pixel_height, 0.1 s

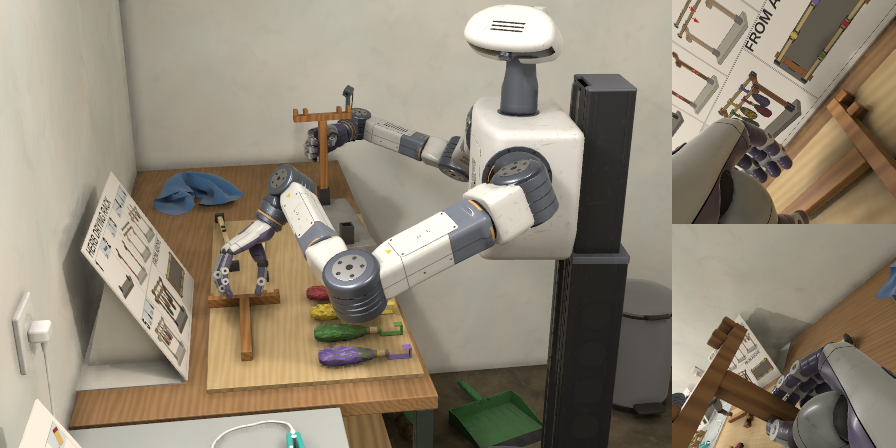R -43 638 2185, 7 2 -100, -99 8 -7, 16, tips 14 34 125, 22 65 127, 4 67 128, -12 72 122, -28 73 109. L -194 751 1569, 4 94 -34, 99 0 12, 42, tips 15 -18 124, 21 -75 125, 4 -75 125, -12 -76 122, -27 -77 110. Base. Camera 827, -1 37 93, 100 2 0

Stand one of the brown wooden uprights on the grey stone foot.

R323144187500500500504t500498500i500504500m500504500r500503500l500503500 L242289076500500500499t500500499i500500500m500500500l500500500 B500500500
